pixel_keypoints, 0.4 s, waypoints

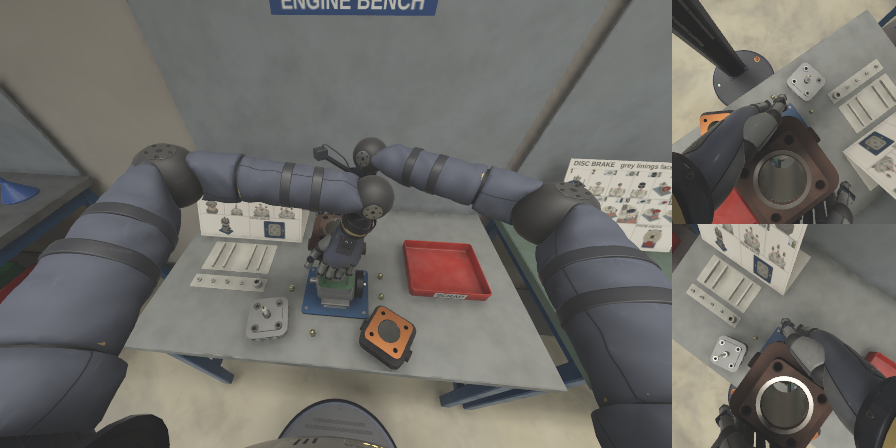R -15 27 581, -30 95 6, -13 -10 99, 0, tips 56 99 78, 23 80 104, 5 75 103, -13 71 99, -32 68 89. L -18 56 555, -18 2 98, 26 -96 7, 0, tips 56 -99 78, 23 -80 103, 5 -78 104, -13 -74 100, -32 -68 89. Base. Head 5 46. Camera 703, 0 -70 -72

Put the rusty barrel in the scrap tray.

R508417416494490422493489424t504499501i501496497m500499501r500499500l501497497 L501506385492500411490513411t504501501i500505497m500502500r500502500l501503497 B500500499
